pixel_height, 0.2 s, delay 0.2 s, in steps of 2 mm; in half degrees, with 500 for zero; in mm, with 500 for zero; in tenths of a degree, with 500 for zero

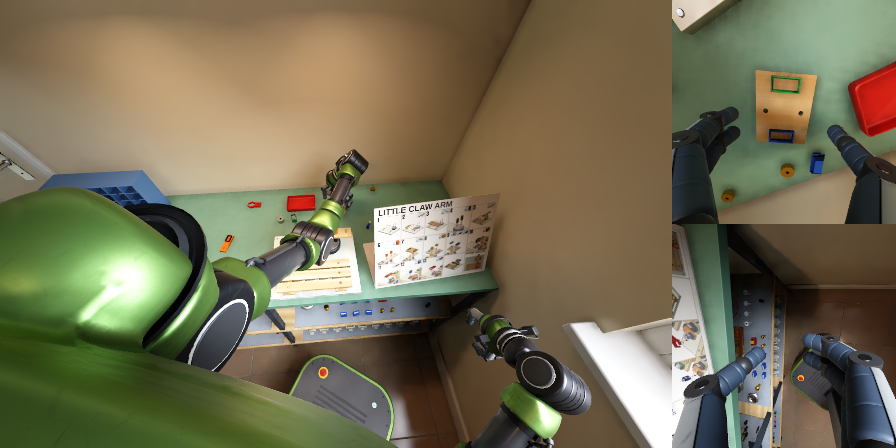R 384 673 137, 13 97 22, 21 19 -96, 41, tips 0 -30 145, 12 28 147, -12 29 147. L 1 717 678, 0 100 0, -89 0 46, 97, tips 0 58 145, 12 -57 146, -12 -56 146. Base. Camera 1577, 0 79 61, 100 0 0

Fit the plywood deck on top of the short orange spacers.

R475332452500500500501t500501500i500500500m500501500 L336202424500499500501t500500500i500500500m500500500 B500500500
